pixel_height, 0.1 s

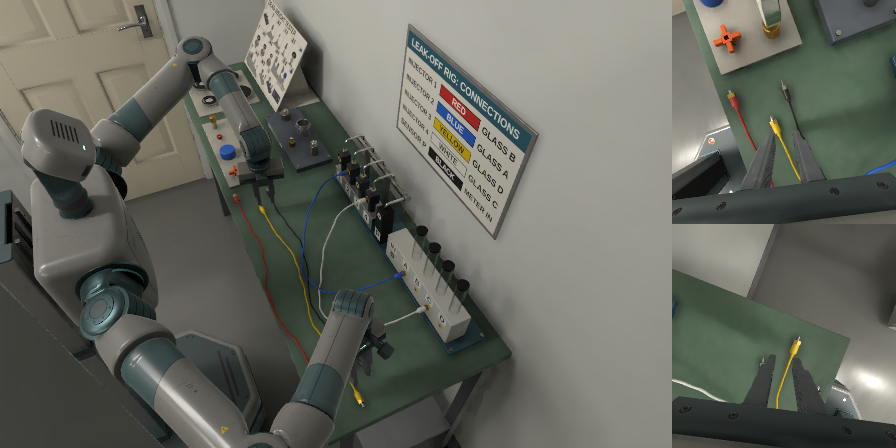R 50 1063 444, 8 99 -11, -79 0 -61, 29. L -226 1060 1010, -3 99 14, 98 0 22, 29. Base. Camera 1129, 0 76 65, 100 1 0

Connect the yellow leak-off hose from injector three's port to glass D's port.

R356384054499521500500 L261202054500479500500 B500500500
